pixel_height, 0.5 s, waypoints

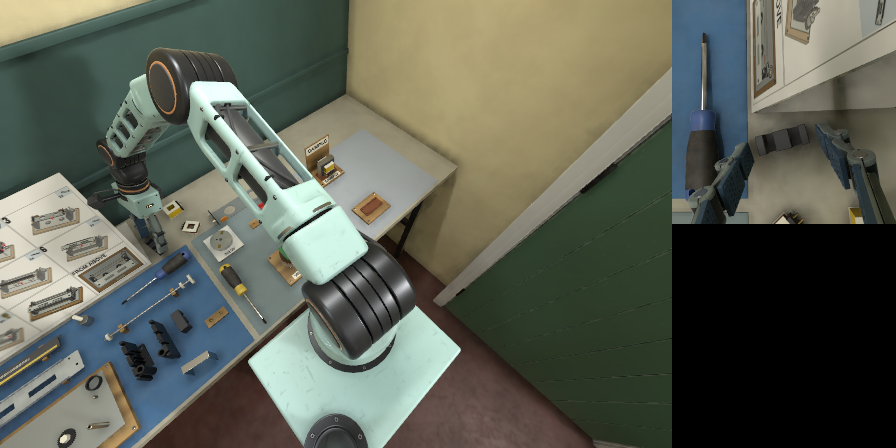R -524 703 379, -20 94 -28, -82 0 57, 71. Base. Camera 744, 0 85 52, 100 0 0

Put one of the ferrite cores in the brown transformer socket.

R152241029499500500502 B500500500
